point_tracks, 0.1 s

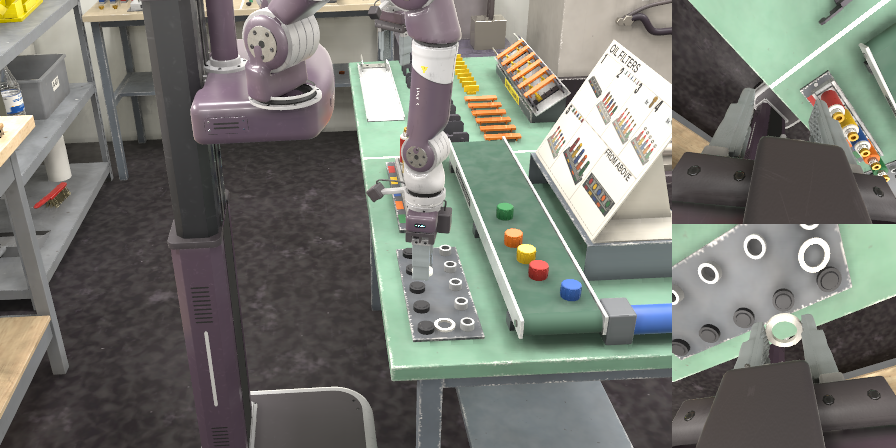R 153 75 1379, 3 88 48, -23 47 -85, 35. L 149 -421 1972, 4 88 48, 67 33 -66, 57. Base. Camera 1683, -4 -88 -47
0: (423.3, 204.9, 1.321)
1: (423.7, 257.3, 1.402)
2: (419.4, 273.5, 1.355)
10: (393.9, 8.3, 1.914)
11: (405.2, 59.2, 1.947)
12: (383.3, 53.3, 1.997)
base: (0.000, 0.000, 0.000)

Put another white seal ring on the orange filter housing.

0: (423.2, 204.8, 1.321)
1: (422.4, 262.2, 1.387)
2: (420.8, 268.2, 1.370)
10: (393.9, 8.3, 1.914)
11: (405.3, 59.2, 1.946)
12: (383.3, 53.3, 1.997)
